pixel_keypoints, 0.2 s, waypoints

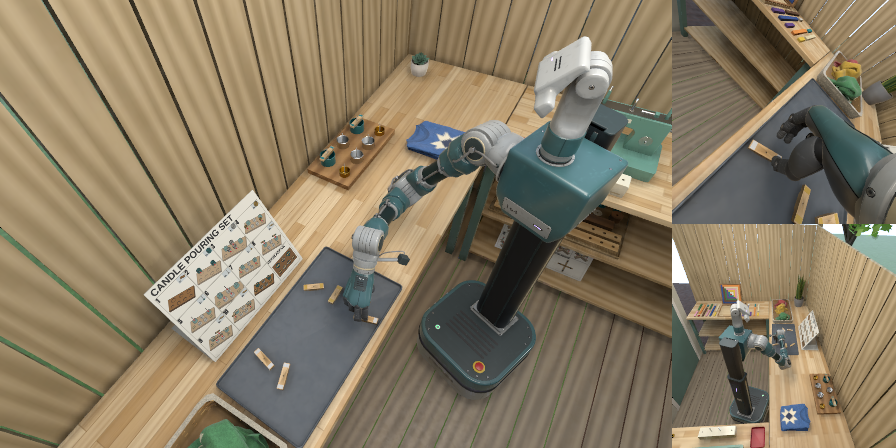R 84 246 1211, 7 61 79, -30 77 -57, 28, tips 15 25 124, 24 69 125, 7 69 125, -10 40 66, -21 39 59. Base. Camera 1187, -6 -61 -79

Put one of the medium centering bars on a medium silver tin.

R527597506531614508525640504t500500500i500500500m500500500r500500500l501500499 B500500500
